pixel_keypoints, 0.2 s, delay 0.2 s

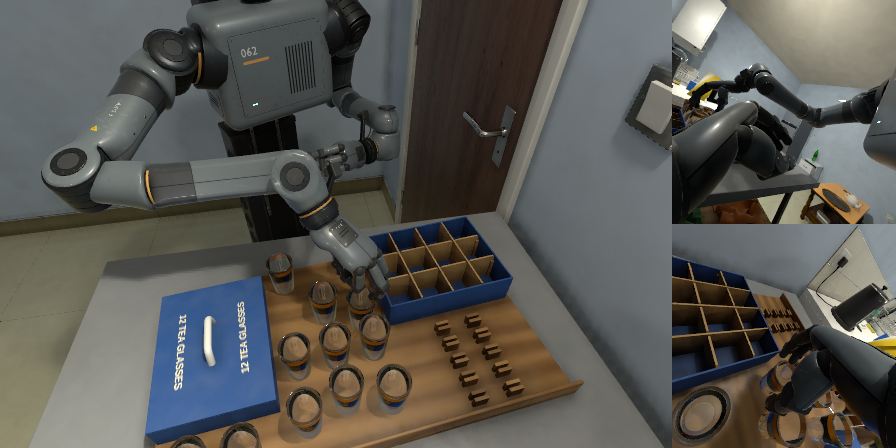R 39 98 658, 5 73 68, 78 40 -49, 62, tips 17 7 123, 27 86 125, 6 86 124, -13 40 67. L -60 -151 874, -97 23 4, -2 -25 97, 15, tips 17 -31 123, 25 -63 124, 6 -63 124, -14 -63 121. Camera 627, -5 -73 -68

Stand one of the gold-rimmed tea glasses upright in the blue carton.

R520508491501570485542594498t500500500i500500500m500500500r500500499 L523385500474402504473404496t500501500i500500500m500500500r499500500
